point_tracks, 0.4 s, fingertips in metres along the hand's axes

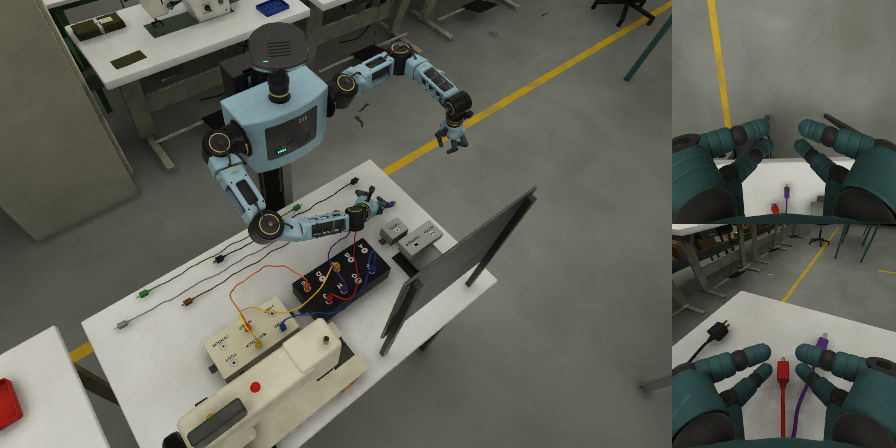R 144 -94 1582, 37 -35 86, 89 41 -21, 20, tips 19 -19 109, 19 18 108, -19 21 131, -19 -21 131. L 426 -297 1583, 10 45 89, 58 70 -42, 24, tips 19 20 109, 19 -20 109, -19 -20 131, -19 20 131. Base. Camera 1306, 6 -55 -83
0: (363.1, 208.3, 1.478)
1: (368.2, 196.0, 1.586)
2: (377.8, 200.3, 1.577)
3 thumb: (0.019, -0.019, 0.109)
4 index: (0.019, 0.018, 0.108)
5 middle: (-0.019, 0.021, 0.131)
6 ring: (-0.019, -0.021, 0.131)
10: (452.5, 123.2, 1.476)
11: (451.8, 147.8, 1.574)
12: (443.7, 140.7, 1.592)
13 thumb: (0.019, 0.020, 0.109)
14 index: (0.019, -0.020, 0.109)
15 middle: (-0.019, -0.020, 0.131)
16 ring: (-0.019, 0.020, 0.131)
base: (0.000, 0.000, 0.000)

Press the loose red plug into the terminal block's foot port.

0: (362.5, 209.4, 1.487)
1: (367.6, 197.1, 1.594)
2: (377.3, 201.4, 1.586)
4 index: (0.019, 0.018, 0.109)
10: (452.4, 123.2, 1.476)
11: (451.8, 147.8, 1.574)
12: (443.8, 140.7, 1.592)
